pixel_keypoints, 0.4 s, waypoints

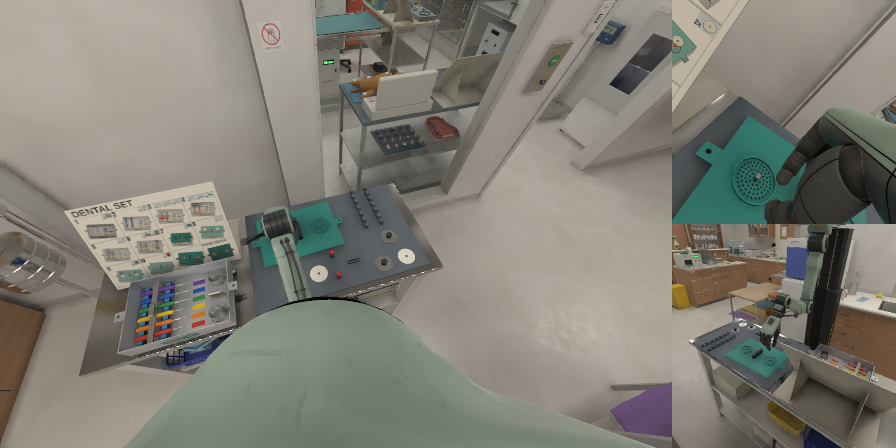R -206 38 886, -1 56 83, -28 -80 54, 9, tips 19 36 148, 21 76 150, 8 52 89, -14 48 80. Base. Camera 1699, 0 -57 -82

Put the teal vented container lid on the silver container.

R454468552460505542458492548t500500500i499500500m500500500r500500499 B500500500
